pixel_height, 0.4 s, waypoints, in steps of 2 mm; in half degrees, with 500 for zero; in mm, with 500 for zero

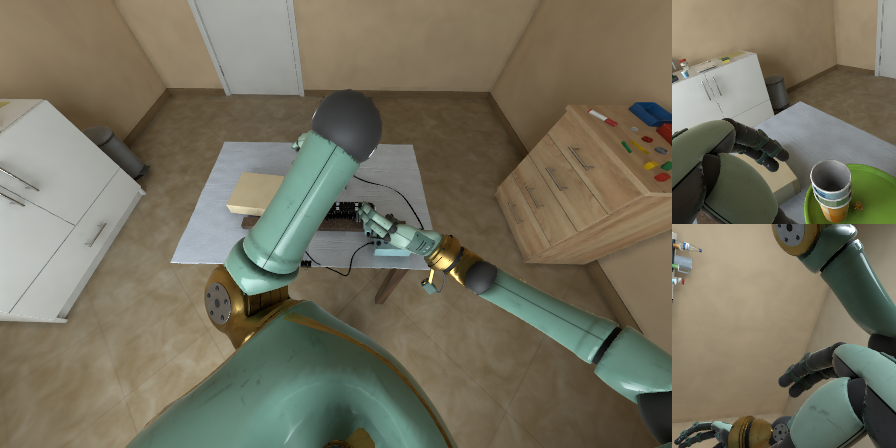R 79 356 245, -46 28 85, -75 -63 -20, 64, tips 12 1 105, 18 77 105, 3 78 106. L -57 414 500, 11 85 52, 96 3 -26, 68, tips 12 1 105, 18 -79 106, 4 -79 105. Camera 1382, 0 85 53, 100 0 0

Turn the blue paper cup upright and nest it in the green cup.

R376213513500500500499t500499500i500500500m500500500 L315150484499500500500t500500500i500500500m500500500
